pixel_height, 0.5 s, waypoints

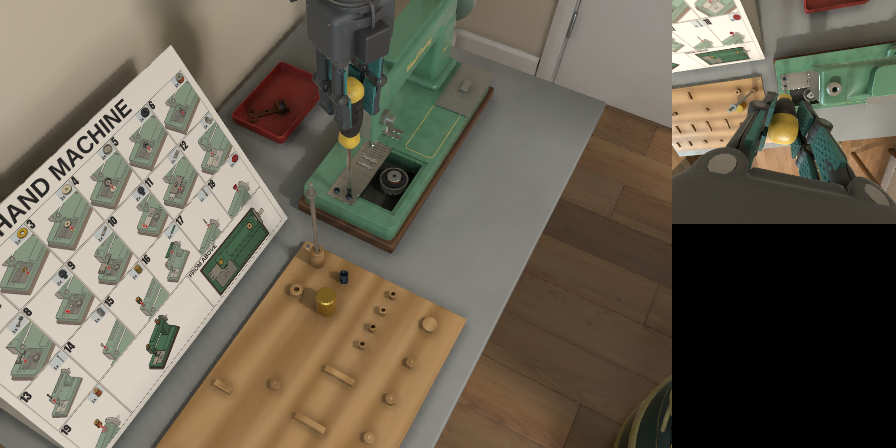R 11 595 594, 0 100 -2, 82 1 58, 28. Base. Camera 840, -1 82 57, 100 1 0

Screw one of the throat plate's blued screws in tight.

R349096249500383501472 B500500500
